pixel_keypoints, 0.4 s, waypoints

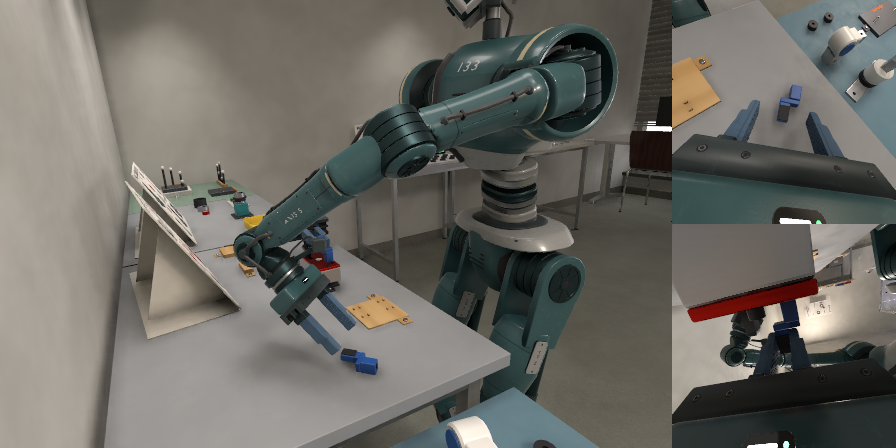R -37 43 937, 44 38 -82, 90 -18 40, 17. L 7 186 672, 70 71 -6, -37 29 -88, 66. Base. Camera 421, -7 -96 -28

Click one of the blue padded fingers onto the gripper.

R466502503481534507489531500 L455586500 B500500500
